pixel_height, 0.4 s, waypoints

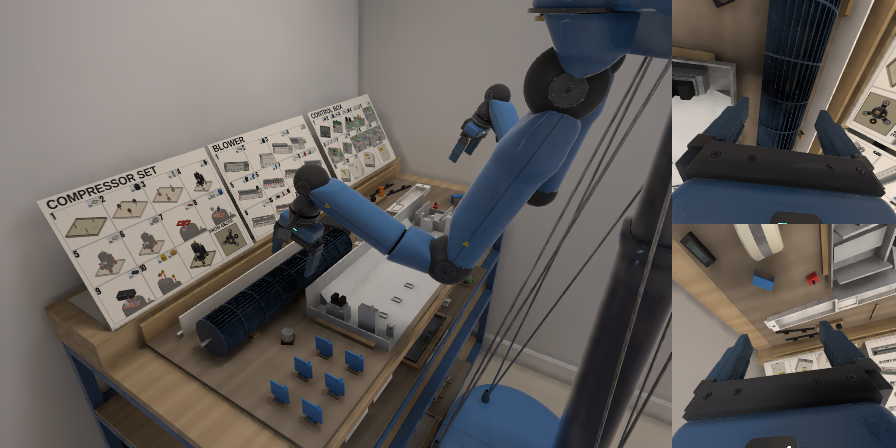R 420 454 1375, -30 91 29, -69 0 -72, 94. L -114 532 848, -25 95 17, -79 -31 54, 93. Base. Camera 666, -1 46 89, 100 2 0

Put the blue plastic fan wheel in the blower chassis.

R461153213 L285281058501500501500 B500500500
